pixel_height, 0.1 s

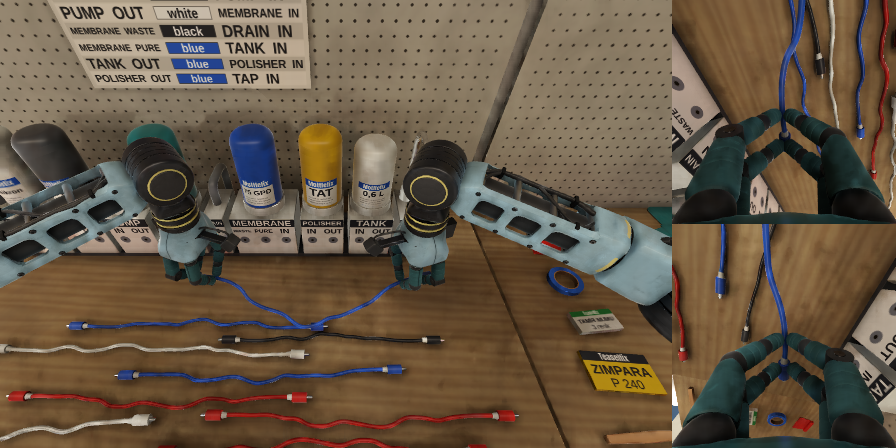R 134 453 322, 5 100 2, -30 0 95, 1, tips 19 -7 132, 19 10 132, -19 11 131, -19 -11 130. L -235 453 331, -5 100 3, -30 1 -95, 1, tips 19 7 133, 19 -10 133, -19 -6 129, -19 7 129. Base. Head 0 45. Camera 567, 0 71 71, 100 0 0

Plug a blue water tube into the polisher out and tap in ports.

R418268130499478499499t500519491i500475486m500477488r500522489 L212266130500522500499t500487494i500518492m500506497r500493497 B500500500 E500499
